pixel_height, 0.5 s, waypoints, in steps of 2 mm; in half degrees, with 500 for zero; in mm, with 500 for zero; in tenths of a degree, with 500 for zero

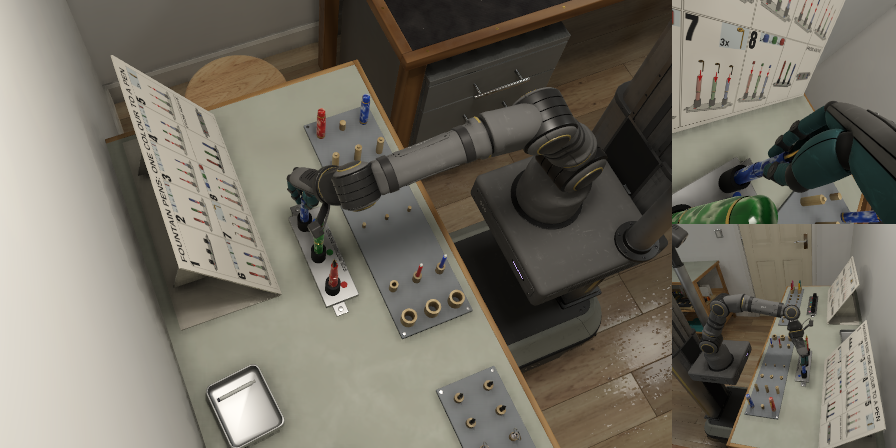R -20 1184 608, 0 100 1, -69 -1 72, 4, tips 13 30 104, 18 48 105, 3 46 105. Base. Camera 2148, 3 90 43, 100 -3 0

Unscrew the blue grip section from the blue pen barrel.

R304201481500401499496t501512495i499491497m501497498 B500500500
